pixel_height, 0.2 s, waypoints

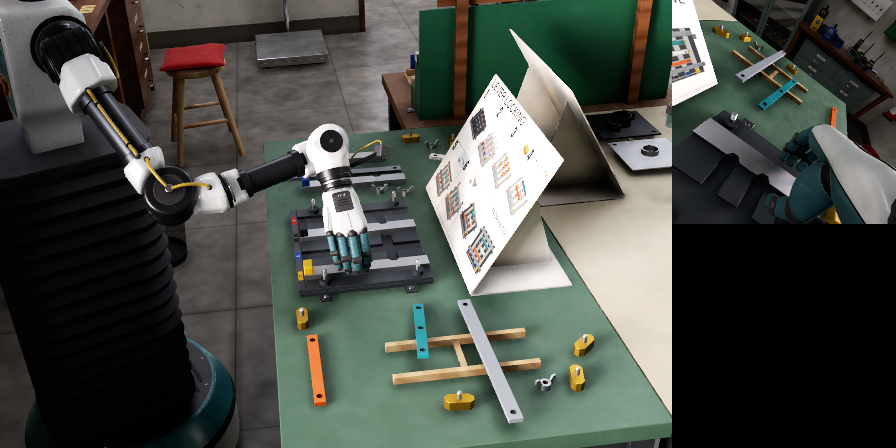R 1 834 1277, 9 100 1, 17 -1 -99, 44, tips 15 17 124, 20 76 125, 4 77 125, -13 75 122, -28 76 109. Base. Camera 877, -3 51 86, 100 5 0

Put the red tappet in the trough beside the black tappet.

R356241058500479501497t500501500i500498500m500498499r500500500l500500500 B500500500
